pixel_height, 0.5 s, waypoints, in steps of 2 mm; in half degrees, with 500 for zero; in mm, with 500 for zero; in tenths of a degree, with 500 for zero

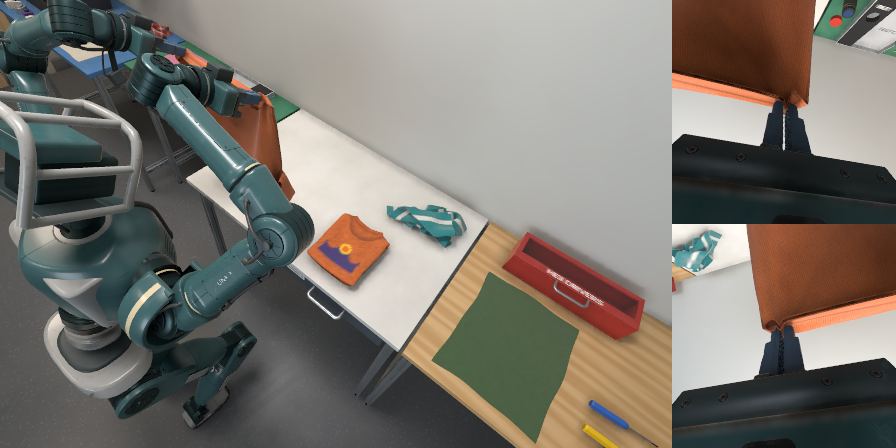R -134 407 620, 55 50 67, -77 -1 64, 3. L -326 407 782, 55 51 66, -77 0 64, 5. Base. Camera 1690, 7 80 60, 100 -9 0

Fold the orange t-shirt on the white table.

R251096641500500500497 L177049641500500500502 B462507500
